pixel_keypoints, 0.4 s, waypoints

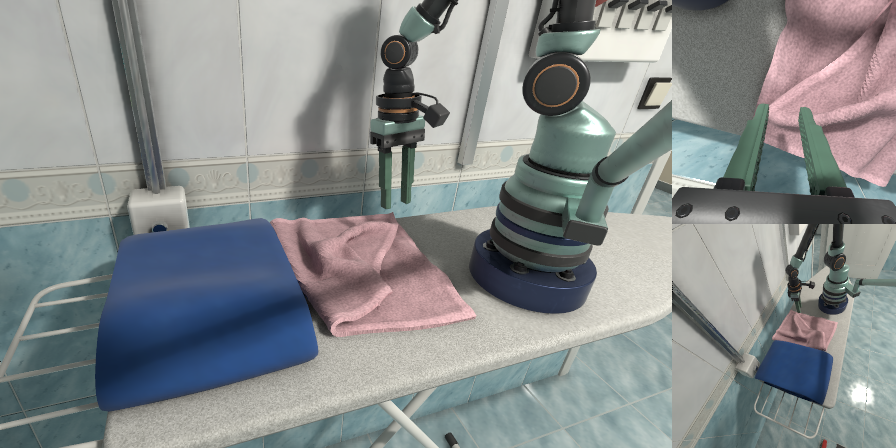R 104 -44 682, 4 90 43, -88 24 -42, 31. Camera 1244, 5 -88 -47

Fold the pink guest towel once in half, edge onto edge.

R556416258559524311541550266
